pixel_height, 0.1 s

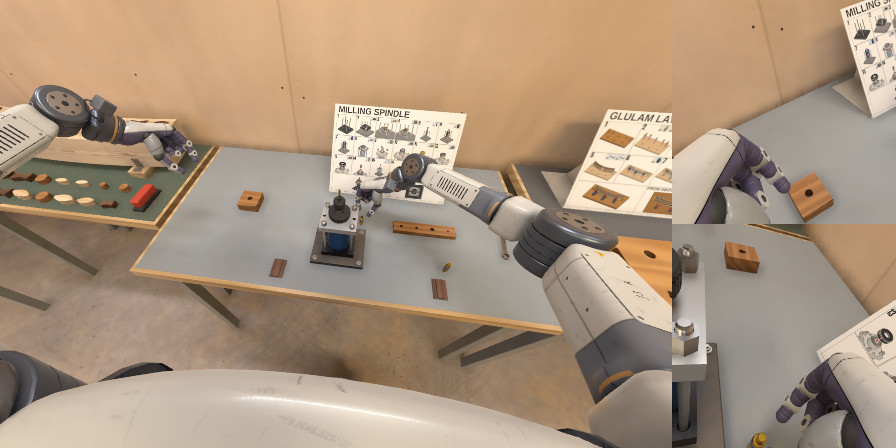R 91 580 506, -18 97 -19, -73 0 68, 13, tips 15 27 124, 15 66 126, 6 44 75, -10 40 66, -22 39 59. L -384 392 500, 40 91 -13, -30 0 -95, 21, tips 16 -21 124, 15 -72 126, 7 -43 74, -10 -40 66, -21 -40 59. Camera 649, 0 79 61, 100 0 0

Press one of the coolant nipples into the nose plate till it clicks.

R362213052500500500499t500500500i500500500m500500500r500501500l500501500 L186162257t500500500i500500500m500500499r500500500l500500500
